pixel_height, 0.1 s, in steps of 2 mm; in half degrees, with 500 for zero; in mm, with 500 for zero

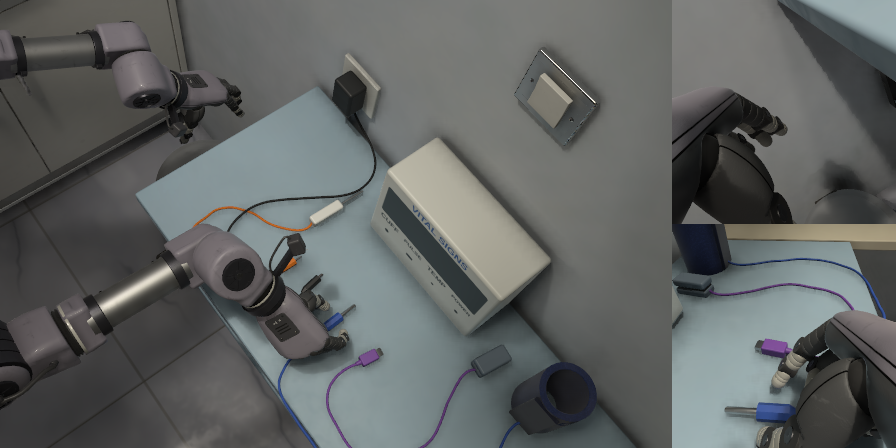R 82 1012 293, 46 83 33, 44 11 -89, 21, tips 15 22 124, 23 71 126, 5 44 75, -11 40 66, -27 38 60. L -136 1121 703, 0 100 0, -79 0 -61, 96, tips 15 12 123, 26 -105 124, 5 -106 125, -16 -106 122, -40 -102 103. Camera 1855, 8 91 41, 100 -9 0

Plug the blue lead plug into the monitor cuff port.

R330322418500500500499t500500500i500500500m500500500r500500499l500500500 L210122367
